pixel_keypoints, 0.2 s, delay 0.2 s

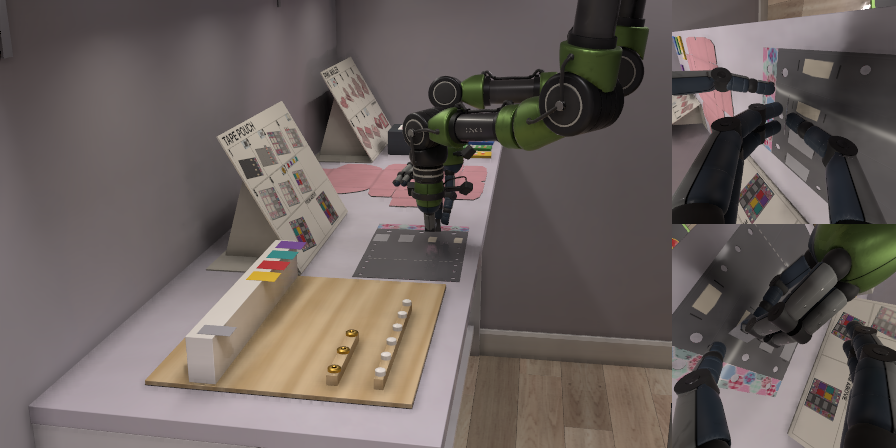R 186 -52 1778, -44 85 -28, -67 -52 -52, 126, tips 0 -75 145, 12 74 147, -12 74 147. L 202 -12 1768, 16 49 86, -12 87 -47, 3, tips 0 10 146, 12 -10 147, -12 -10 147. Base. Camera 562, -3 -96 -29

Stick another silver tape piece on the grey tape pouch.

R610392500t500499500i500499500 L591463499594517497595499499t500499499i500500500m500500500 B500500500
